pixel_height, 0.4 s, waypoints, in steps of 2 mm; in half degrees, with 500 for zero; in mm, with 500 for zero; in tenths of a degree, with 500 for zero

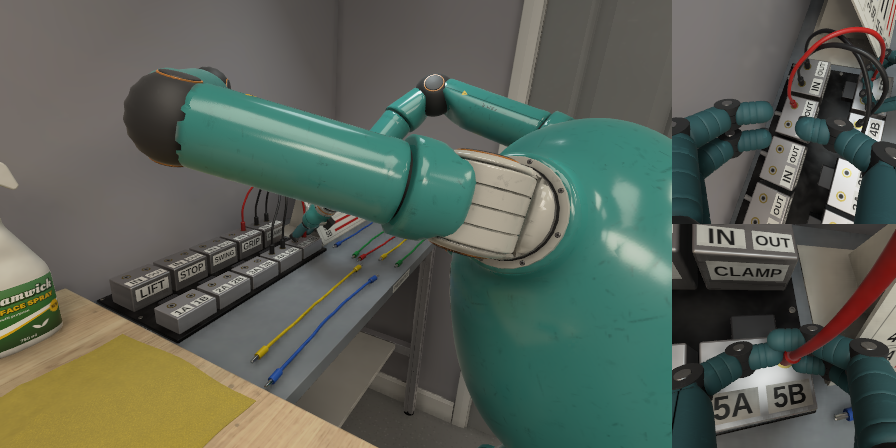R -84 362 957, -44 69 57, 57 -28 77, 0, tips 0 -9 127, 12 -3 127, -12 13 131. L -228 164 858, -3 70 71, 94 27 -22, 16, tips 0 17 130, 12 -16 131, -12 -17 131. Base. Camera 1262, 1 33 94, 100 -3 0

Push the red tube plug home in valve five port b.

R301236445500500499500t500515490i500493495m500482490 L234164550499500500499t500501500i500500500m500500500 B500500500
